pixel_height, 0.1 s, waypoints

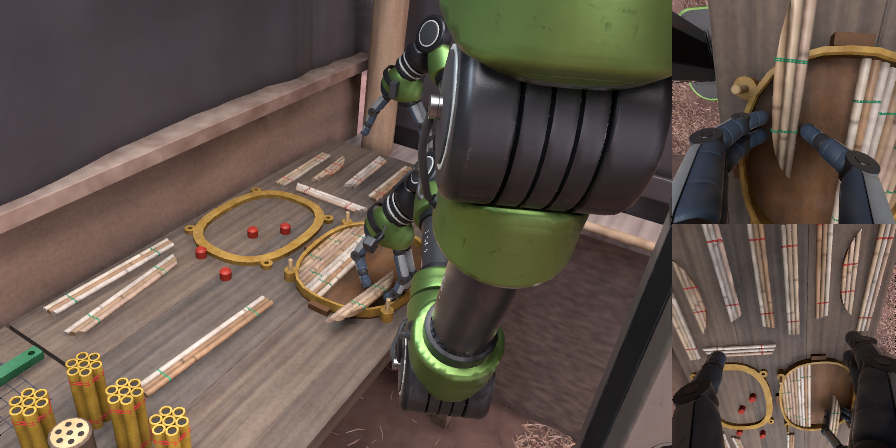R 157 511 1188, 0 100 0, 86 0 -52, 126, tips 0 -75 146, 12 74 147, -12 74 147. L 112 648 845, -6 99 -9, -82 0 58, 36, tips 0 27 146, 12 -26 147, -12 -26 147. Base. Camera 675, 3 53 85, 100 -5 0

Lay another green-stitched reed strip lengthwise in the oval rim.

R395137164500500500500 L378286025501499499499t500500500i500500500m500500500 B500499500
